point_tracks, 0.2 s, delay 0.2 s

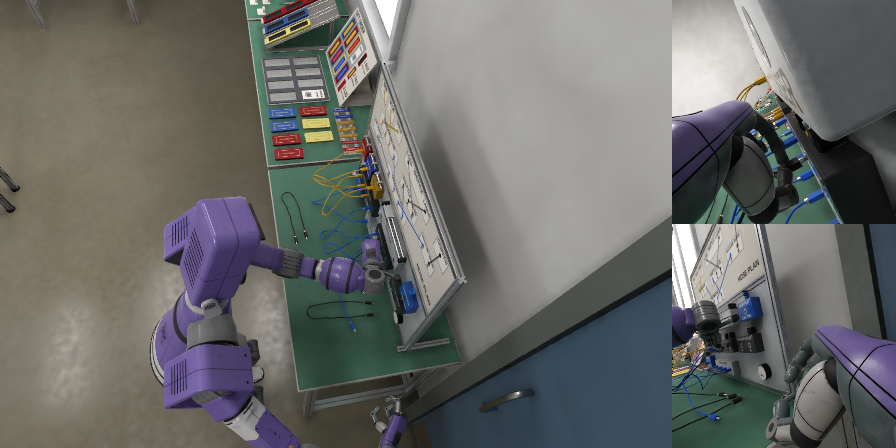R 145 561 1382, -30 -46 84, 76 -65 -8, 12, tips 18 28 106, 18 66 108, 6 43 74, -10 40 66. L 139 92 1629, 6 3 100, 9 99 -4, 0, tips 19 -35 107, 21 -56 109, 7 -45 62, -11 -43 56. Base. Camera 1576, 8 -52 -85
0: (397.0, 433.7, 1.282)
1: (377.0, 404.2, 1.383)
2: (384.7, 397.9, 1.381)
3: (0.018, 0.028, 0.106)
4: (0.018, 0.066, 0.108)
5: (0.006, 0.043, 0.074)
6: (-0.010, 0.040, 0.066)
10: (373.5, 248.5, 1.509)
11: (372.8, 250.4, 1.629)
12: (372.2, 245.0, 1.629)
13: (0.019, -0.035, 0.107)
14: (0.021, -0.056, 0.109)
15: (0.007, -0.045, 0.062)
16: (-0.011, -0.043, 0.056)
base: (0.000, 0.000, 0.000)

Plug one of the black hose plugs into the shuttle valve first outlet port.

0: (397.1, 433.8, 1.282)
1: (377.2, 404.2, 1.384)
2: (384.9, 398.0, 1.381)
5: (0.006, 0.043, 0.073)
10: (374.1, 248.7, 1.508)
11: (373.3, 250.6, 1.628)
12: (372.8, 245.2, 1.629)
13: (0.021, -0.058, 0.091)
14: (0.024, -0.034, 0.092)
